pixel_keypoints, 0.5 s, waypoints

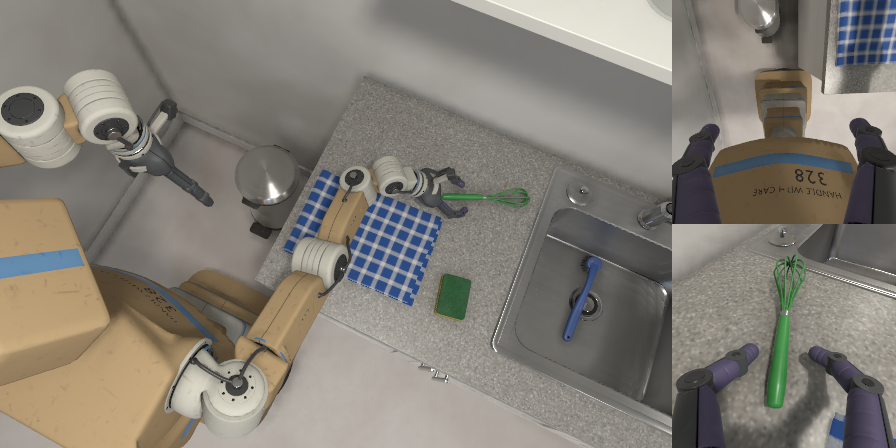R 306 -66 1092, 81 15 56, 2 96 -29, 49, tips 0 -33 146, 0 33 147. L -285 -71 762, -2 29 96, 90 42 -11, 126, tips 0 75 146, 0 -74 147. Camera 1956, 1 -29 -96

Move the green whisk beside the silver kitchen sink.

R589445509622442507625477509t500502500i500498500 L305389500370463500297411500
